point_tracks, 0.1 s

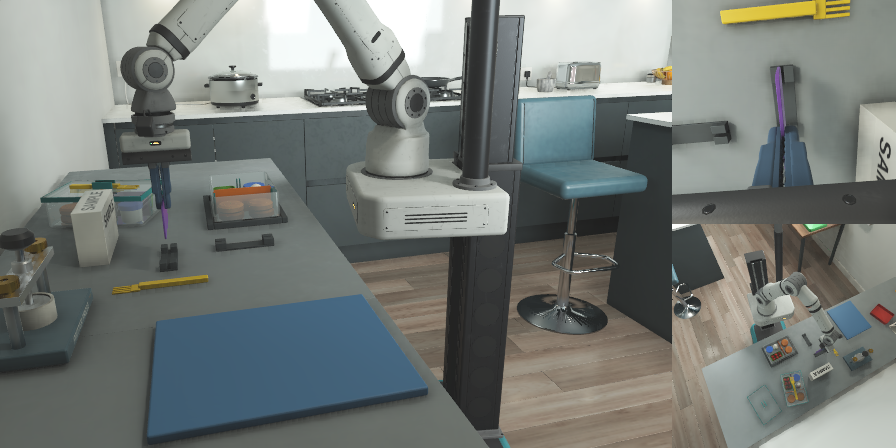R -302 -40 991, 2 95 32, -97 9 -23, 2. Base. Camera 383, -2 -95 -32
0: (154.1, 131.8, 0.953)
1: (168.8, 199.7, 0.994)
2: (155.8, 200.8, 0.989)
base: (0.000, 0.000, 0.000)

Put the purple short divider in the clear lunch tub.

0: (159.5, 115.0, 0.967)
1: (174.1, 182.7, 1.008)
2: (160.8, 183.7, 1.003)
